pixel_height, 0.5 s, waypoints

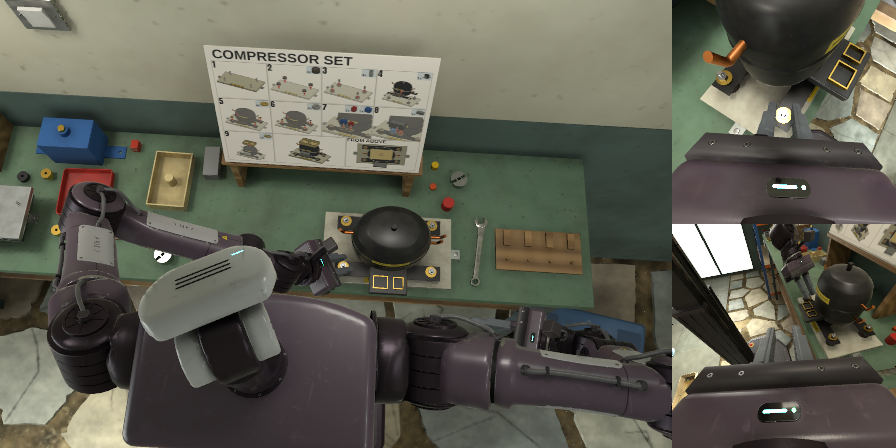R 274 1149 171, -89 40 23, 26 0 97, 24. L 18 1282 338, 59 76 27, 41 0 -91, 21. Base. Camera 1339, 0 95 32, 100 0 0

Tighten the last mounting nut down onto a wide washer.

R476330190 L343263056500456500500 B500500500
